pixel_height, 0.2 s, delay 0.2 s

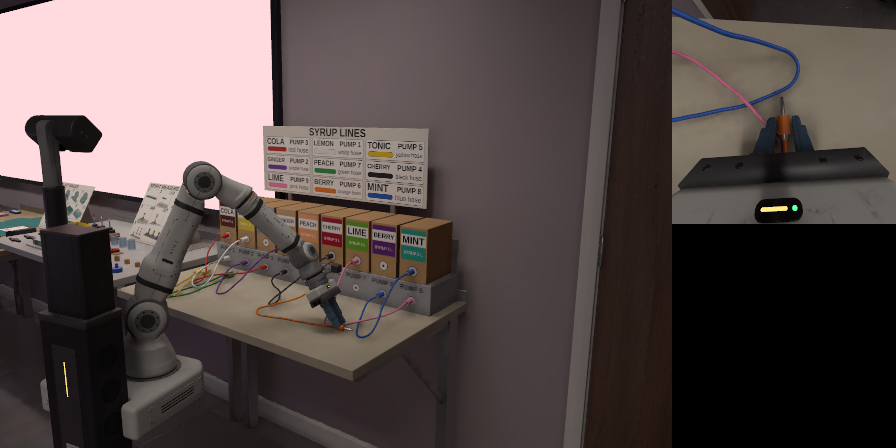R 6 613 1575, 47 85 -24, -46 0 -89, 22. Base. Camera 639, 0 20 98, 100 0 0

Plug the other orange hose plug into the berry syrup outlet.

R340325015500500500500 B500500500
